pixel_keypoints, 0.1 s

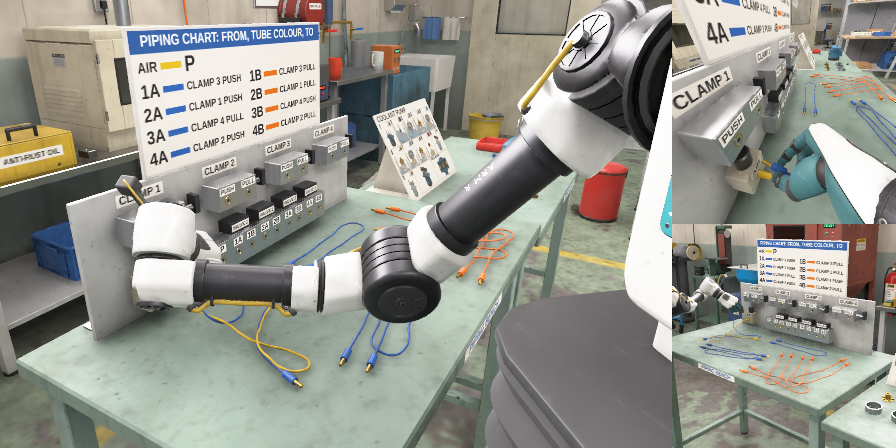R -270 84 878, -50 60 62, 58 -31 76, 1, tips 15 35 124, 16 57 125, 7 45 63, -10 42 56, -22 42 51. Base. Camera 528, 1 -92 -38

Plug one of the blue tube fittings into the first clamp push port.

R369495501338568492344562489t501510497i502490496m500500500r500500500l500500500 B500500500
